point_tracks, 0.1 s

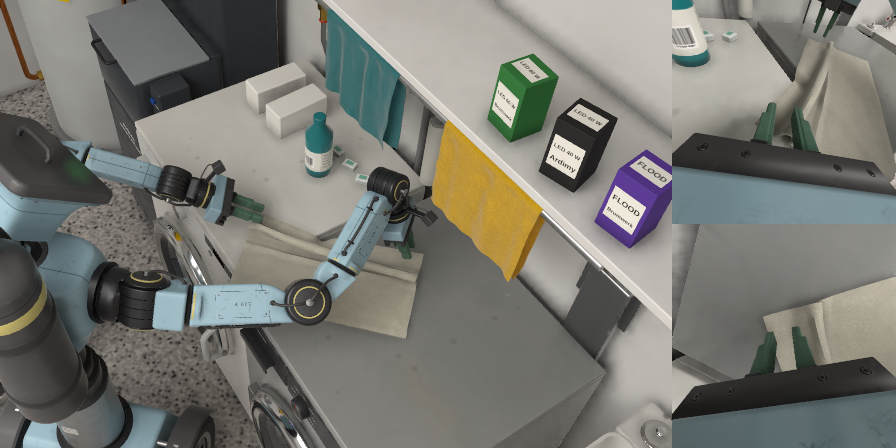R 167 57 1740, 27 66 70, -31 75 -59, 23. L -186 -27 1793, 89 31 33, -3 76 -64, 23. Camera 1422, 3 -64 -77
0: (396.3, 212.9, 1.656)
1: (409.6, 240.7, 1.753)
2: (404.9, 255.0, 1.727)
10: (209.3, 195.3, 1.753)
11: (256.0, 218.6, 1.780)
12: (257.7, 205.1, 1.807)

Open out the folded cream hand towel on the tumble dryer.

0: (396.6, 213.1, 1.658)
1: (409.8, 241.0, 1.755)
2: (405.2, 255.3, 1.729)
10: (210.3, 195.3, 1.755)
11: (256.7, 218.9, 1.782)
12: (258.5, 205.4, 1.810)
